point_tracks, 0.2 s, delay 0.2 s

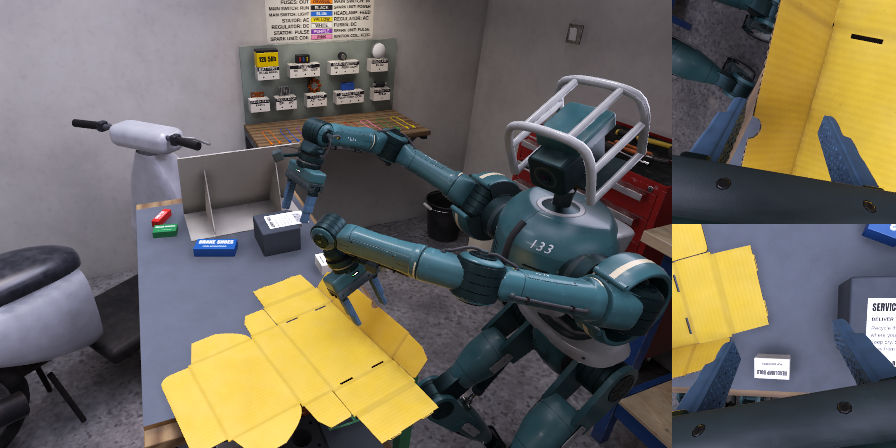R -104 -33 1209, -29 91 29, -56 -41 72, 84. L 73 188 1042, 41 83 38, -77 54 -34, 66. Base. Camera 1596, 1 -87 -49
0: (307.0, 165.6, 1.174)
1: (304.8, 218.1, 1.172)
2: (284.6, 202.4, 1.247)
10: (345.9, 264.9, 0.996)
11: (353.4, 320.0, 1.027)
12: (382.2, 296.6, 1.056)
base: (0.000, 0.000, 0.000)

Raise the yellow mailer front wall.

0: (307.0, 165.6, 1.175)
1: (304.8, 218.1, 1.172)
2: (284.6, 202.4, 1.247)
10: (348.7, 257.9, 0.993)
11: (353.5, 314.5, 1.019)
12: (382.9, 292.5, 1.052)
